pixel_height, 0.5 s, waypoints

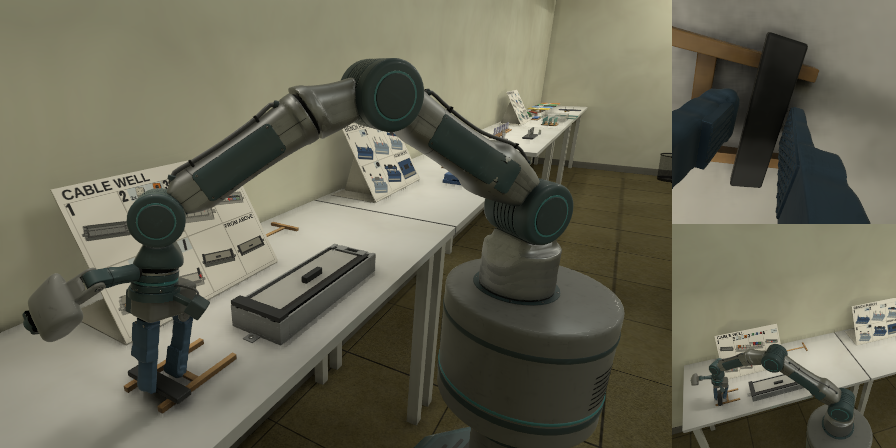R -276 442 543, -11 98 -18, -52 -21 -83, 34. Base. Camera 469, 0 34 94, 100 0 0

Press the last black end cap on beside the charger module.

R149383022500500500500 B500499500
